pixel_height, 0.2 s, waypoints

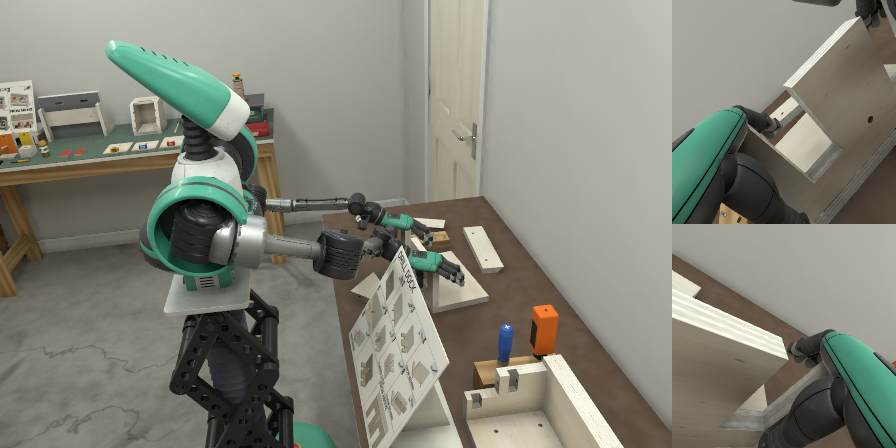R 220 894 1257, 36 93 -4, 92 -36 -14, 96, tips 15 -12 123, 21 106 124, 4 106 125, -13 107 122, -28 104 102. L 165 893 1453, 34 94 -5, -93 34 14, 96, tips 15 12 123, 21 -107 124, 4 -106 125, -12 -107 122, -28 -105 102. Base. Camera 971, -4 48 88, 100 8 0

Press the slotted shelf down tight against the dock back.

R439284074500500500500t500500500i500500500m500500500r500500500 L411248076500500500499t500501500i500501501r500500500l500500500 B500500500
